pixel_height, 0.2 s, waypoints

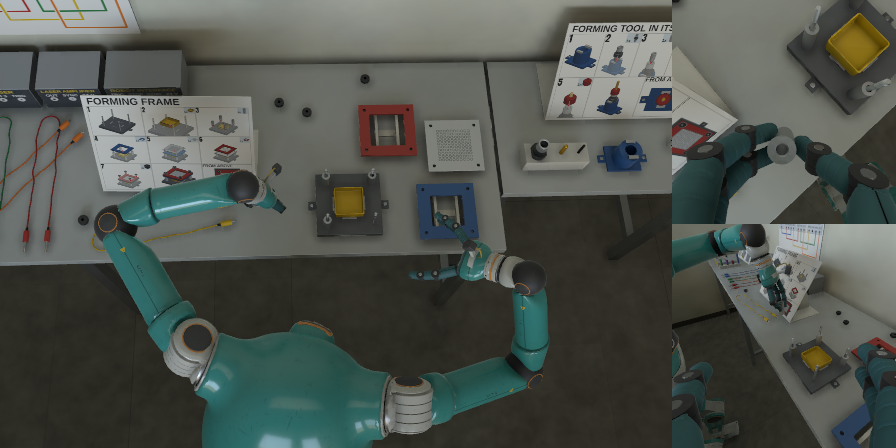R 269 1464 455, -79 45 42, 45 -4 89, 126, tips 0 -75 146, 12 74 147, -12 74 147. L -96 1635 633, 22 94 25, 74 1 -68, 12, tips 0 16 145, 12 -14 146, -12 -12 146. Base. Camera 1784, 4 94 33, 100 -4 0

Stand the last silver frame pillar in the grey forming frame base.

R428246320500500500500 L291199152500502500488t500490496i500508497m500508497 B500500500
